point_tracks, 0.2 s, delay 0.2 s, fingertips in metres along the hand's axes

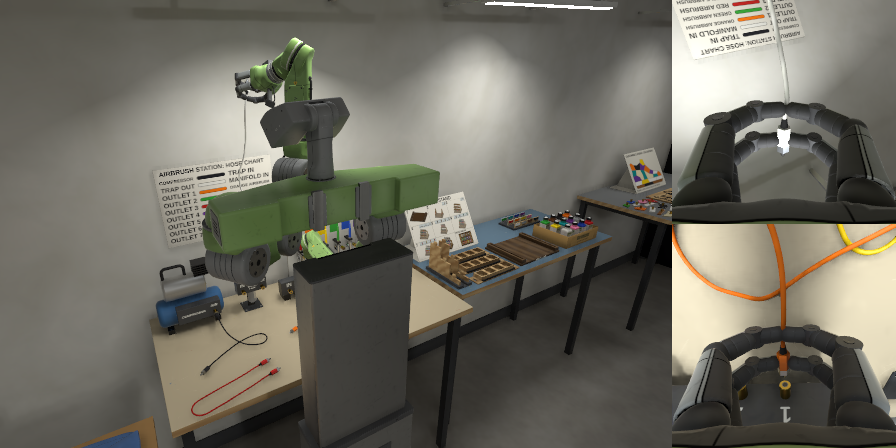R -93 303 1705, 3 92 38, -87 21 -44, 0, tips 19 -6 130, 18 4 130, -18 11 130, -18 -13 130. L -276 -397 1212, -70 14 70, -71 -5 -70, 0, tips 18 9 132, 18 -6 131, -18 -11 129, -18 11 129. Base. Camera 982, -3 -92 -39
0: (311.8, 269.1, 1.659)
1: (315.3, 293.1, 1.710)
2: (311.1, 294.4, 1.701)
3 thumb: (0.019, -0.006, 0.130)
4 index: (0.018, 0.004, 0.130)
5 middle: (-0.018, 0.011, 0.130)
6 ring: (-0.018, -0.013, 0.130)
10: (267.2, 77.0, 1.128)
11: (241.4, 91.8, 1.205)
12: (247.1, 93.7, 1.219)
13 thumb: (0.018, 0.009, 0.132)
14 index: (0.018, -0.006, 0.131)
15 middle: (-0.018, -0.011, 0.129)
16 ring: (-0.018, 0.011, 0.129)
base: (0.000, 0.000, 0.000)

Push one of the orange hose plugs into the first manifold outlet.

0: (310.3, 267.5, 1.668)
1: (313.8, 291.4, 1.718)
2: (309.6, 292.7, 1.709)
3 thumb: (0.019, 0.011, 0.117)
4 index: (0.018, -0.022, 0.109)
5 middle: (-0.018, -0.014, 0.111)
6 ring: (-0.018, 0.014, 0.111)
10: (267.2, 77.0, 1.128)
11: (241.4, 91.8, 1.205)
12: (247.1, 93.6, 1.219)
13 thumb: (0.019, -0.010, 0.116)
14 index: (0.018, 0.021, 0.108)
15 middle: (-0.018, 0.013, 0.112)
16 ring: (-0.018, -0.014, 0.112)
